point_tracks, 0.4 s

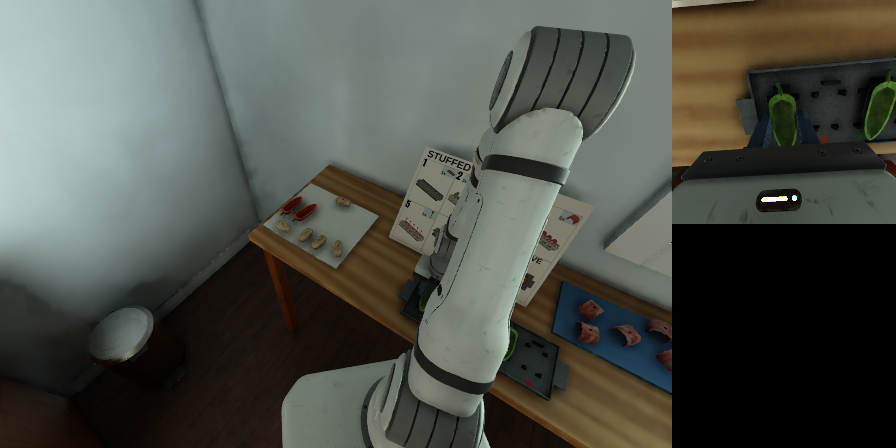R 250 189 786, 0 66 75, 83 42 -38, 34. Base. Head -9 48. Camera 1568, 0 -66 -75
0: (440.6, 269.0, 0.696)
1: (419.3, 288.5, 0.796)
2: (438.4, 298.8, 0.776)
base: (0.000, 0.000, 0.000)
head: (-0.160, 0.846)

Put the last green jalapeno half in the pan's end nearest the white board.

0: (439.3, 272.0, 0.706)
1: (416.1, 289.6, 0.809)
2: (439.8, 302.5, 0.783)
